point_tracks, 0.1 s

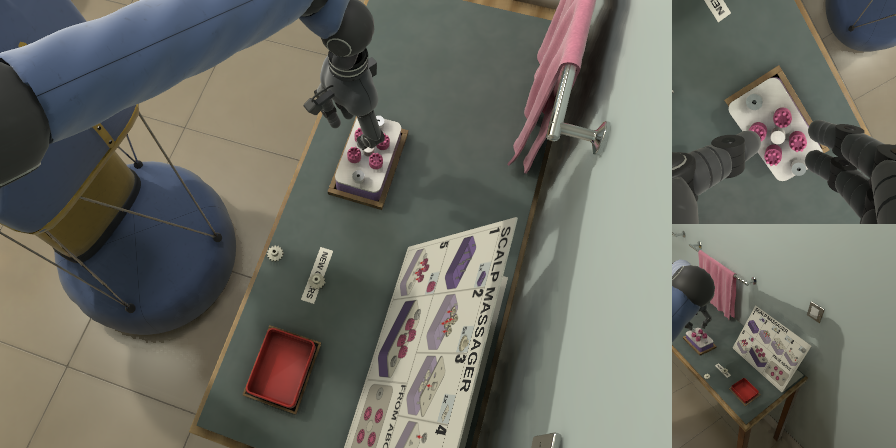R 28 -172 1080, 5 38 93, -59 -74 33, 42, tips 0 -33 176, 15 31 178, -15 31 178. Camera 1114, -5 -37 -93
0: (348.8, 87.0, 0.969)
1: (361.4, 138.3, 1.070)
2: (340.7, 114.5, 1.091)
3: (0.000, -0.033, 0.176)
4: (0.015, 0.031, 0.178)
5: (-0.015, 0.031, 0.178)

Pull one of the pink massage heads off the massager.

0: (352.3, 87.5, 0.973)
1: (363.2, 137.3, 1.075)
2: (346.1, 116.1, 1.094)
3: (0.000, -0.029, 0.176)
4: (0.015, 0.027, 0.178)
5: (-0.015, 0.027, 0.178)
